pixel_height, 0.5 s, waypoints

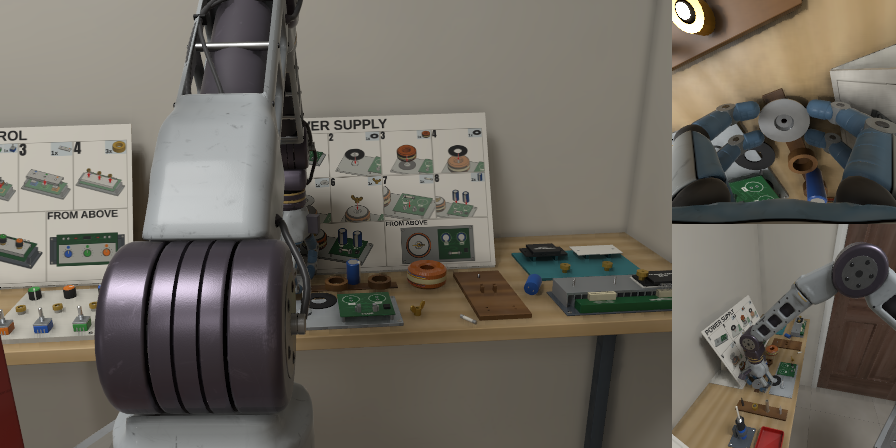R -86 466 1047, 1 100 0, 28 -1 96, 47, tips 18 -31 132, 18 31 132, -18 31 133, -18 -31 133. Base. Camera 476, -1 32 95, 100 2 0

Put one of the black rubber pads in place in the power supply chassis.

R293282014500500500505t500497500i500503501m500504501r500496501 B500500500
